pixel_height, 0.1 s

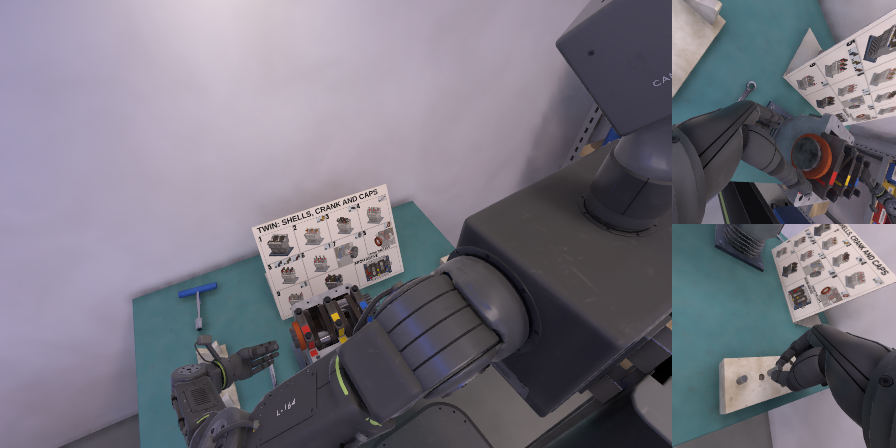R 394 887 637, 0 100 0, -96 0 28, 0, tips 13 31 104, 15 48 105, 5 38 52, -9 35 47, -18 35 43. L -181 804 387, 92 3 38, 22 -86 -46, 81, tips 12 11 103, 18 -89 104, 3 -90 105, -11 -90 102, -23 -87 86. Base. Camera 976, -3 72 70, 100 4 0

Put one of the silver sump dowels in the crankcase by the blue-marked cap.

R481273091500500500500t503514495i501486494m500500500r500500500l500500500 L273345171t500501500i500501500m500500500r500500500l500499499 B500500500
